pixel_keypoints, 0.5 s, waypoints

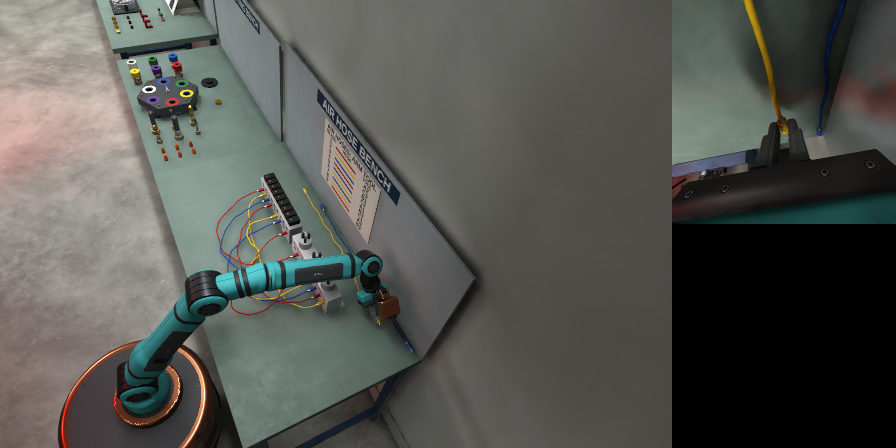R 153 347 1547, 18 93 33, 89 -30 34, 13. Base. Camera 1450, 9 -63 -77

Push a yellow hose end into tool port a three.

R521526457526572461531569459 B500500500
